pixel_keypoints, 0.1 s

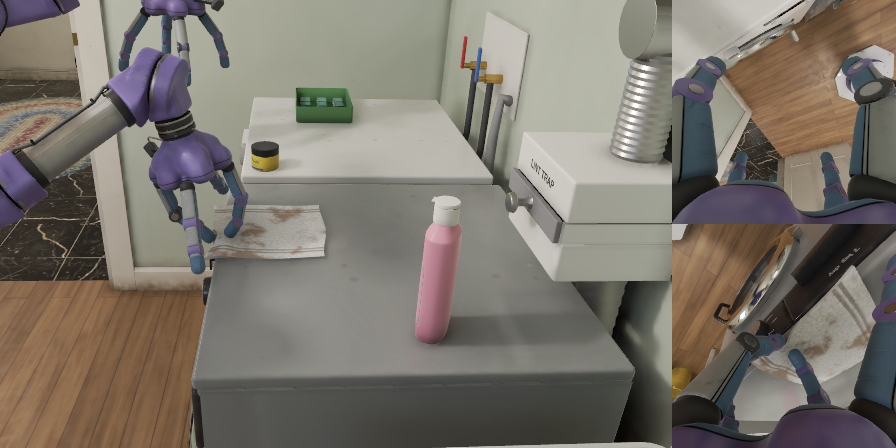R -207 13 1086, 24 86 45, 97 -22 -8, 16, tips 0 -12 179, 146 0 158, 0 23 179, -146 0 158. L -355 -357 1404, -9 86 50, 39 50 -78, 195, tips 0 110 179, 110 0 179, 0 -110 179, -110 0 179. Camera 529, 3 -89 -46

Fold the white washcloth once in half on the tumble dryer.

R358414499371511499389506500t500506500i500500500m500500500r500500500 L338175500
